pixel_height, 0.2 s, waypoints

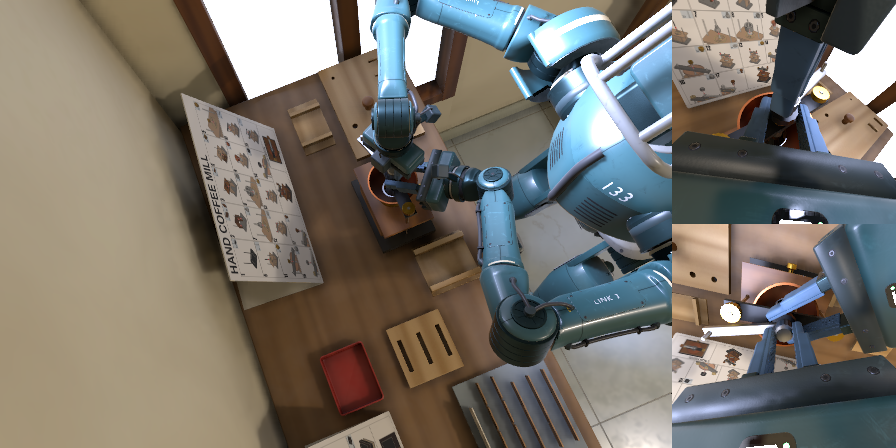R 24 1014 438, 1 100 1, 74 0 -68, 22. L 28 1042 437, -86 39 32, 35 0 94, 33. Base. Camera 1241, -8 95 31, 100 9 0

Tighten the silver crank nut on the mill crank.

R392168228500500500491 L394174198500500500495 B500500500
